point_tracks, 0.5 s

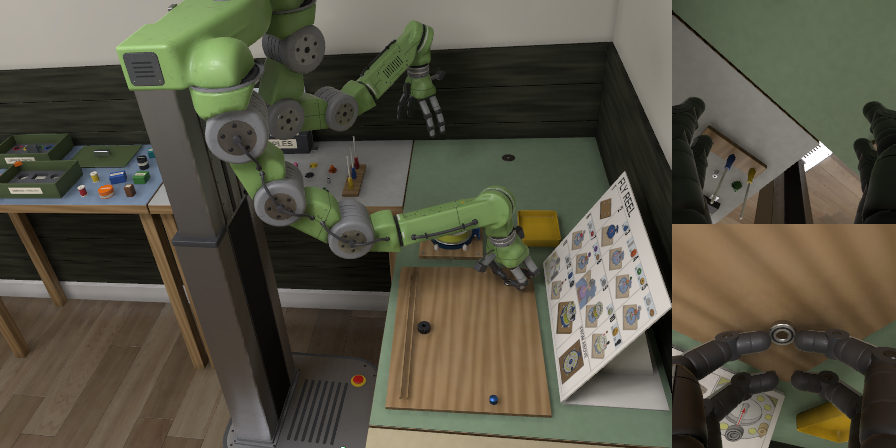R 424 125 1510, 37 64 68, -56 -43 71, 16, tips 19 -17 131, 18 15 131, -18 13 130, -18 -13 130. L 245 -293 1846, 12 81 58, 54 44 -72, 126, tips 18 74 147, 18 -74 147, -18 -74 147, -18 74 147. Base. Camera 1041, -12 -81 -58
0: (504.5, 244.6, 1.429)
1: (519.7, 279.6, 1.497)
2: (508.1, 272.1, 1.523)
3: (0.019, -0.017, 0.131)
4: (0.018, 0.015, 0.131)
5: (-0.018, 0.013, 0.130)
6: (-0.018, -0.013, 0.130)
10: (417.9, 83.1, 1.777)
11: (436.0, 130.2, 1.793)
12: (404.1, 113.9, 1.899)
13: (0.018, 0.074, 0.147)
14: (0.018, -0.074, 0.147)
15: (-0.018, -0.074, 0.147)
16: (-0.018, 0.074, 0.147)
base: (0.000, 0.000, 0.000)

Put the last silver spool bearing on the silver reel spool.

0: (504.6, 244.9, 1.429)
1: (519.9, 279.8, 1.497)
2: (508.1, 272.3, 1.523)
3: (0.019, -0.016, 0.131)
4: (0.018, 0.016, 0.130)
5: (-0.018, 0.007, 0.130)
6: (-0.018, -0.007, 0.131)
10: (418.0, 83.1, 1.777)
11: (436.0, 130.3, 1.793)
12: (404.2, 113.9, 1.899)
